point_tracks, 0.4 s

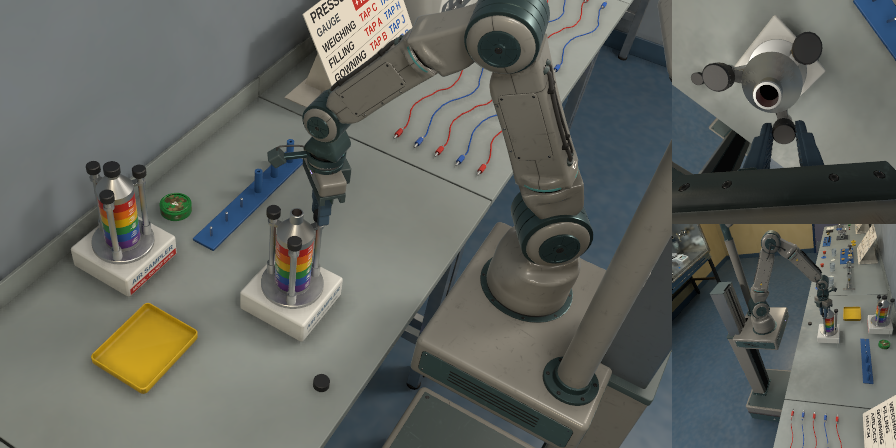R -28 -21 1443, -8 70 71, -30 -70 65, 25. Base. Camera 1249, 8 -70 -71
0: (324.0, 162.6, 1.358)
1: (323.1, 220.3, 1.428)
2: (316.2, 203.6, 1.457)
base: (0.000, 0.000, 0.000)

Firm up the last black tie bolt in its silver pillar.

0: (324.1, 162.3, 1.358)
1: (320.7, 215.4, 1.437)
2: (318.6, 207.8, 1.450)
